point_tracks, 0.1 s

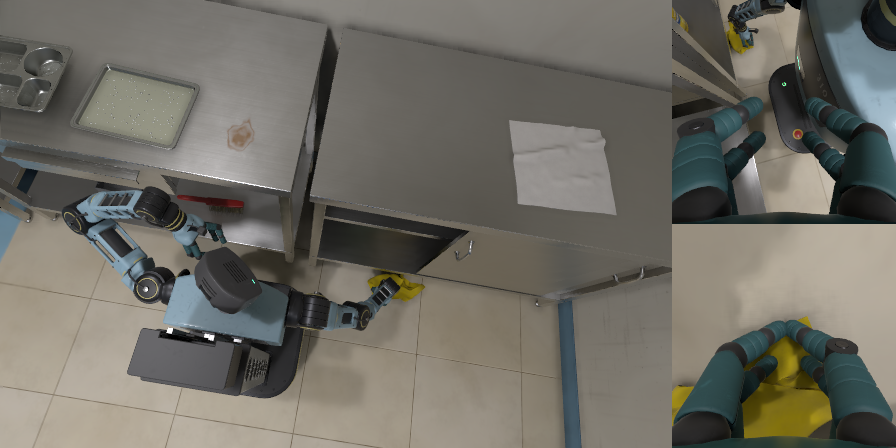R 203 358 1821, -12 40 91, -89 -46 8, 0, tips 18 -4 133, 19 8 133, -19 24 131, -19 -14 131. L -352 66 1098, 45 52 73, -41 84 -35, 36, tips 19 26 131, 19 -26 131, -19 -26 131, -19 26 131. Camera 1822, 9 -35 -93
0: (383.6, 292.1, 1.712)
1: (379.5, 299.1, 1.820)
2: (375.7, 297.1, 1.822)
3: (0.018, -0.004, 0.133)
4: (0.019, 0.008, 0.133)
5: (-0.019, 0.024, 0.131)
6: (-0.019, -0.014, 0.131)
10: (181.7, 224.4, 1.011)
11: (207.5, 254.4, 1.089)
12: (217.6, 237.7, 1.108)
13: (0.019, 0.026, 0.131)
14: (0.019, -0.026, 0.131)
15: (-0.019, -0.026, 0.131)
16: (-0.019, 0.026, 0.131)

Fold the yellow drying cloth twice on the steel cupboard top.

0: (383.1, 292.3, 1.715)
1: (378.9, 299.4, 1.823)
2: (375.2, 297.4, 1.824)
3: (0.018, 0.017, 0.120)
4: (0.019, -0.025, 0.112)
5: (-0.019, -0.003, 0.120)
6: (-0.019, 0.012, 0.117)
10: (181.9, 224.4, 1.011)
11: (207.7, 254.5, 1.089)
12: (217.8, 237.7, 1.108)
13: (0.019, 0.025, 0.131)
14: (0.019, -0.027, 0.131)
